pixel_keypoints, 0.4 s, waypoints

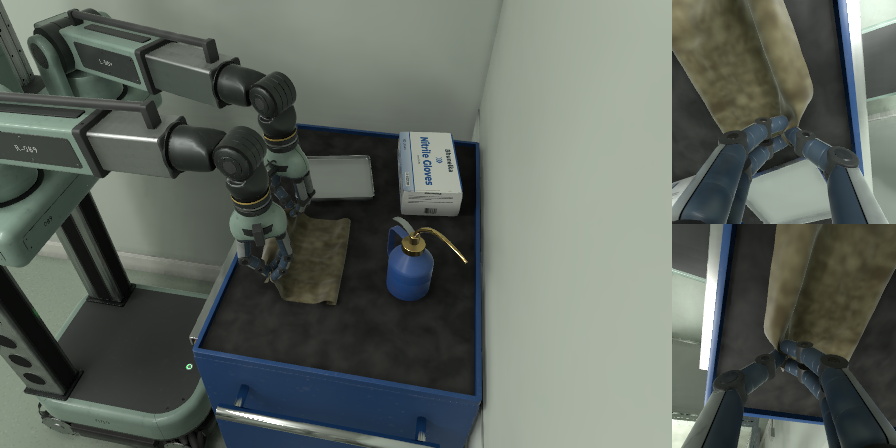R -114 78 898, 9 73 68, 98 -18 5, 0, tips 0 -7 146, 12 4 148, -12 5 148. L -81 -34 1016, 9 73 67, -85 -29 43, 0, tips 0 9 146, 12 -4 147, -12 -2 147. Camera 733, 0 -72 -69

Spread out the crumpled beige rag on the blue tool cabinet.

R433437432454525432465520429t500518491i500485493m500486493 L461345434477427435486428432t500484492i500512494m500513493
